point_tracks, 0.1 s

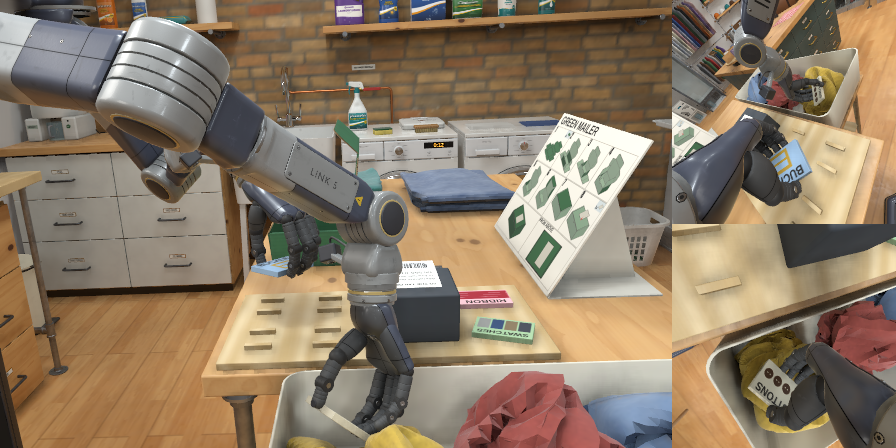R 7 227 715, -52 80 -30, 69 60 41, 50, tips 16 12 124, 21 78 126, 4 76 125, -13 74 122, -28 73 109. L -88 63 912, 2 97 23, -80 -12 58, 50, tips 15 -13 124, 22 -78 125, 4 -78 126, -13 -78 122, -27 -74 109. Base. Camera 1283, -5 -96 -28
0: (389.4, 326.0, 0.751)
1: (320.5, 396.9, 0.701)
2: (360.1, 424.1, 0.729)
3: (0.016, 0.012, 0.124)
4: (0.021, 0.078, 0.126)
5: (0.004, 0.076, 0.125)
6: (-0.013, 0.074, 0.122)
7: (-0.028, 0.073, 0.109)
10: (274.4, 186.6, 0.884)
11: (261.1, 260.0, 0.932)
12: (295.0, 267.3, 0.891)
13: (0.015, -0.013, 0.124)
14: (0.022, -0.078, 0.125)
15: (0.004, -0.078, 0.126)
16: (-0.013, -0.078, 0.122)
17: (-0.027, -0.074, 0.109)
base: (0.000, 0.000, 0.000)

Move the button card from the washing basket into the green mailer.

0: (389.7, 324.0, 0.750)
1: (324.9, 397.6, 0.703)
2: (356.0, 419.2, 0.725)
3: (0.016, 0.032, 0.121)
4: (0.020, 0.066, 0.124)
5: (0.004, 0.071, 0.124)
6: (-0.012, 0.071, 0.121)
7: (-0.028, 0.072, 0.109)
10: (274.4, 186.6, 0.884)
11: (264.5, 260.7, 0.928)
12: (291.4, 266.5, 0.896)
13: (0.016, -0.032, 0.121)
14: (0.021, -0.068, 0.124)
15: (0.004, -0.073, 0.125)
16: (-0.013, -0.076, 0.122)
17: (-0.027, -0.075, 0.109)
